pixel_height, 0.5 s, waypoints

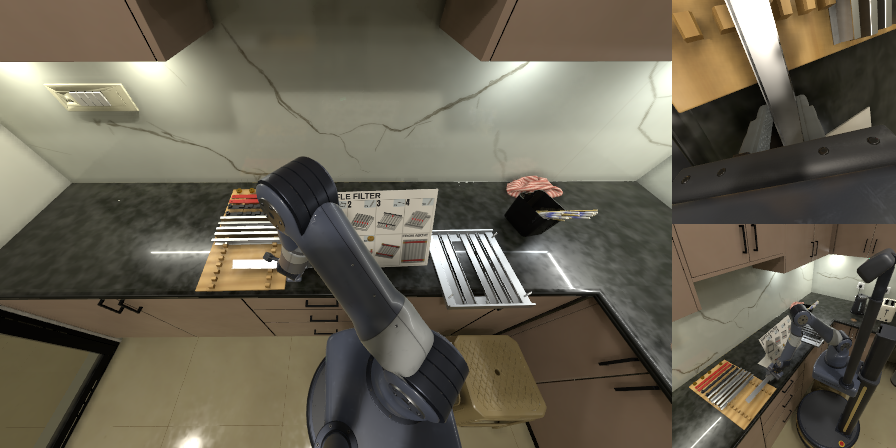R -150 756 408, -13 87 48, -1 -49 87, 31. Base. Head 0 52. Camera 786, 0 78 62, 100 0 0

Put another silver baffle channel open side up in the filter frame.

R294261060500500500469 B500500500 E500500
